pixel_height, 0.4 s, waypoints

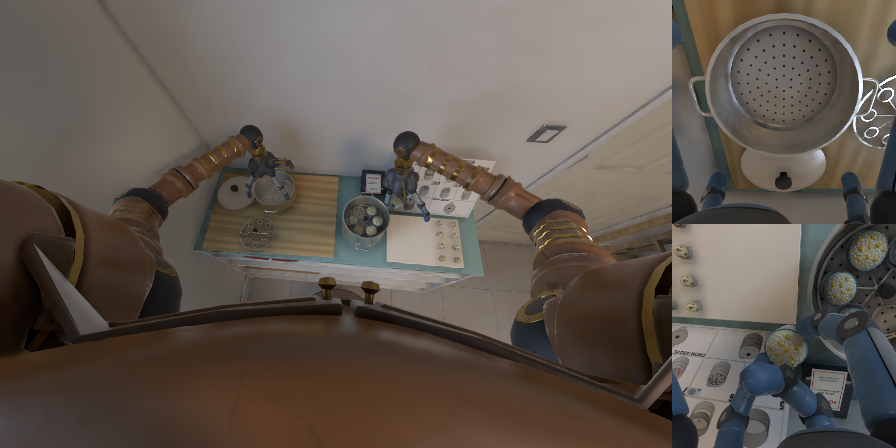R 258 822 457, 13 98 -16, -63 21 75, 96, tips 0 -141 158, 30 0 179, 0 -26 113, -31 0 179. L -309 907 611, 0 100 -1, 67 0 -74, 195, tips 0 124 169, 123 0 170, 0 -124 170, -124 0 170. Base. Camera 1050, 0 92 39, 100 0 0

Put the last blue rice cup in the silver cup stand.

R393200228501466501499t500500500i490500496m500500500r509500497 L271180143500500500499t500500500i500500500m500500500r500500500 B500500500
